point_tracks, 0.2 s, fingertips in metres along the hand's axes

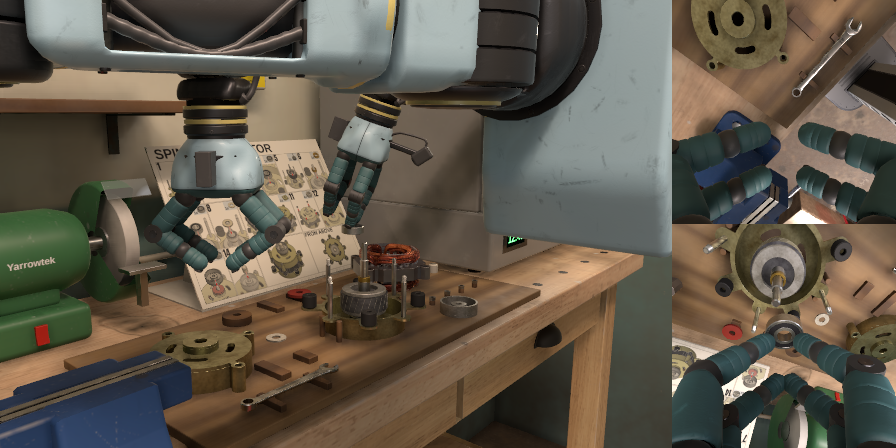R 9 -18 850, -32 91 25, -25 18 -95, 13, tips 19 -14 131, 19 15 132, -19 6 130, -19 -6 130. L -112 49 591, 1 98 18, 100 1 -7, 17, tips 19 17 109, 19 -16 109, -19 -17 109, -19 17 109. Base. Camera 318, 0 -98 -18
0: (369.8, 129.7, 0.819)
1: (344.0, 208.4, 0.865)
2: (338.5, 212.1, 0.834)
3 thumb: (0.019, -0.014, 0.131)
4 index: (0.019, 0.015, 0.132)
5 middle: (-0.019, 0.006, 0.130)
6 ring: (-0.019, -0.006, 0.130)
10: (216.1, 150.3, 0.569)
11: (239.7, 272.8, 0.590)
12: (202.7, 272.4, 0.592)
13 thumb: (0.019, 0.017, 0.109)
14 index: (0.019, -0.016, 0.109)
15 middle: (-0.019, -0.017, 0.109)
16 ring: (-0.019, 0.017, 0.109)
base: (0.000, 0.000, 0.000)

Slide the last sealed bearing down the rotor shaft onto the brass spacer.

0: (380.2, 136.8, 0.824)
1: (353.5, 215.9, 0.863)
2: (350.8, 218.2, 0.844)
3 thumb: (0.019, -0.005, 0.127)
4 index: (0.019, 0.000, 0.126)
5 middle: (-0.019, -0.005, 0.125)
6 ring: (-0.019, 0.003, 0.125)
10: (216.0, 150.3, 0.569)
11: (239.4, 272.9, 0.590)
12: (202.7, 272.4, 0.592)
13 thumb: (0.019, 0.016, 0.109)
14 index: (0.019, -0.017, 0.109)
16 ring: (-0.019, 0.016, 0.109)
